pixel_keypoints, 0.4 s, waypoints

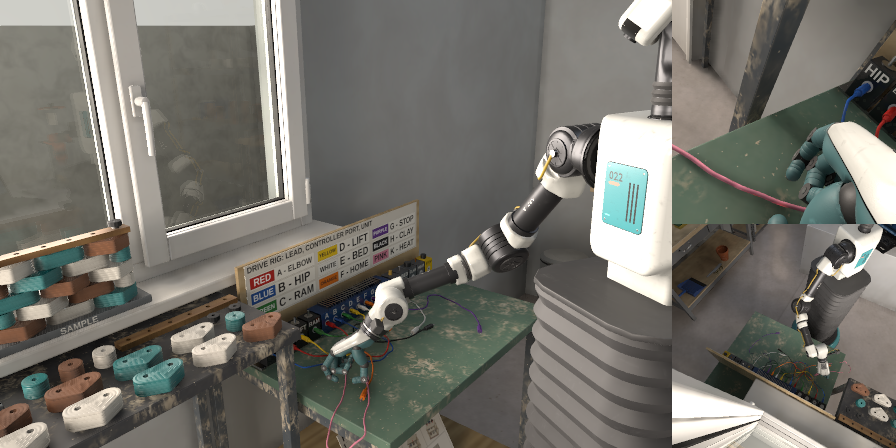R 23 387 1329, -2 100 6, -98 -3 22, 19, tips 17 23 106, 17 70 108, 6 44 74, -10 40 66, -22 39 59. Base. Camera 783, -4 -95 -30

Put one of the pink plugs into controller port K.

R510635488516710488501708488t500500500i500500500m500500500r500500500l500499500 B500500500
